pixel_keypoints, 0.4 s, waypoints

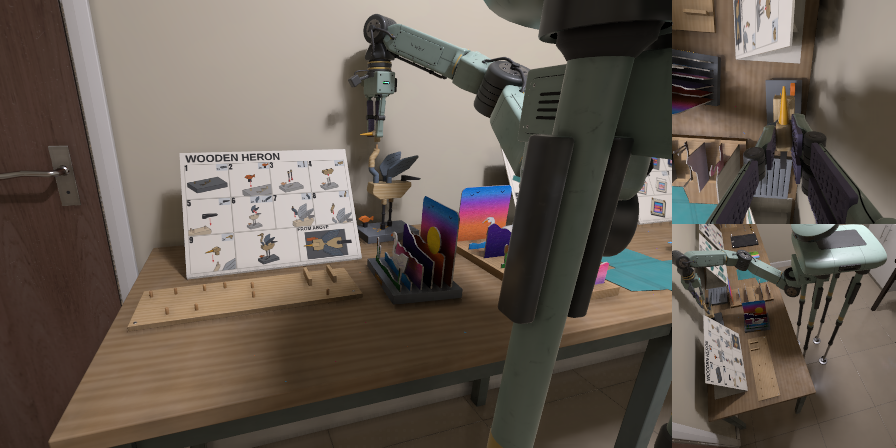R 114 -259 972, 0 95 31, -34 -29 89, 15. Base. Camera 364, 1 -95 -31

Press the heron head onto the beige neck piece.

R541296503542366506537365499
